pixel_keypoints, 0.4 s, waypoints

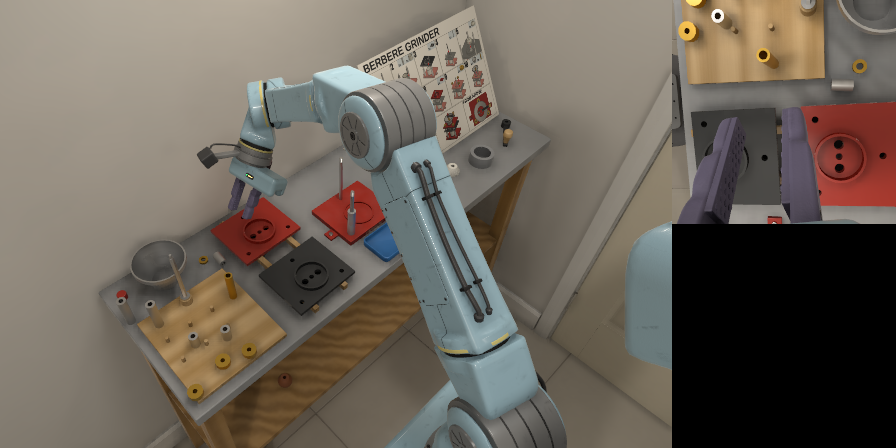R -183 -36 979, -36 88 32, -78 -47 42, 26. Base. Camera 1705, 0 -67 -74

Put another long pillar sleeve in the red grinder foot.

R342425458331526459315503465 B500500500
